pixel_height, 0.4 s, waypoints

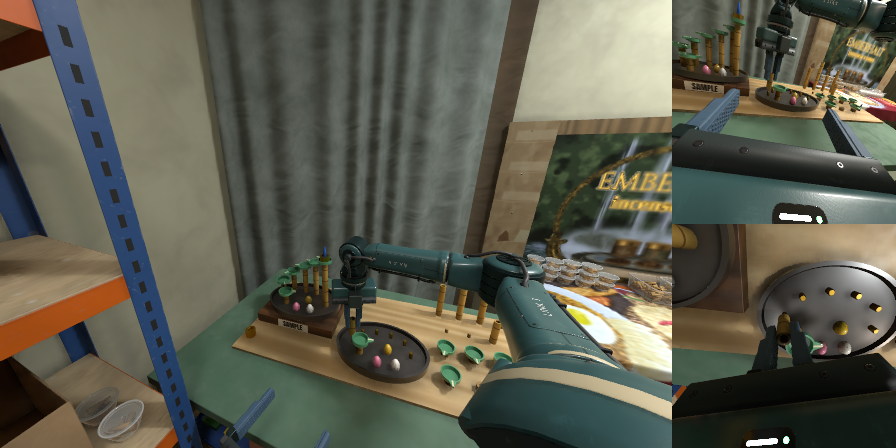R 45 437 496, 0 100 0, 100 0 3, 17. L -70 416 251, 54 -7 84, 84 0 -54, 110. Base. Head -38 18. Camera 527, 0 31 95, 100 0 0

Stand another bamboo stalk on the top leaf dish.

R352323083500500500498
